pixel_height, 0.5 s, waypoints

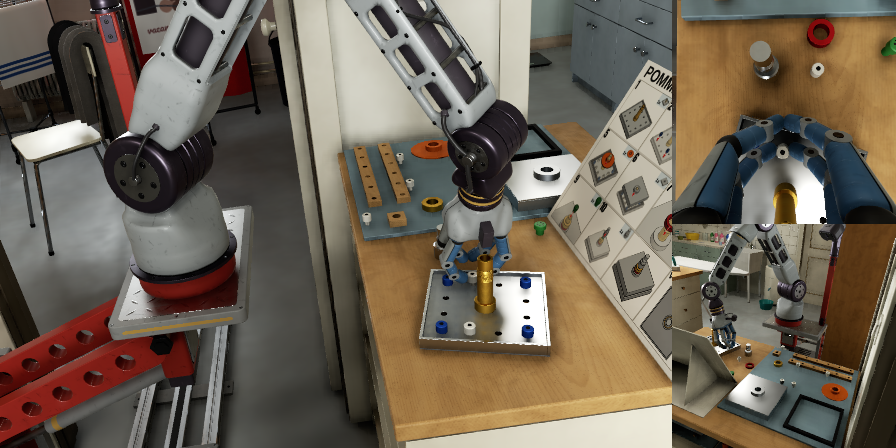R 144 563 850, -3 94 34, 100 0 9, 0, tips 18 -6 146, 18 7 146, -18 12 146, -18 -16 146. Base. Camera 600, -5 48 87, 99 11 0

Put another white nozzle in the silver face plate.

R470262039500500500520t500489500i500511501m500506500r500497500 B500500500
